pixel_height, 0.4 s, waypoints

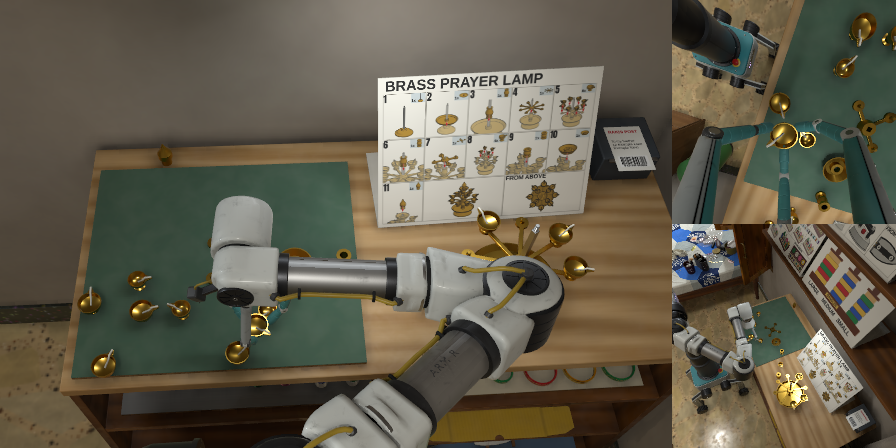R -105 1090 519, -1 100 0, 11 0 99, 36, tips 0 -24 199, 21 12 199, -21 12 199. Base. Camera 1183, 2 83 55, 100 -3 0

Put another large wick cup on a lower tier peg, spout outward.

R326314117500513499485t500503499i495498499m503498499 B500500500
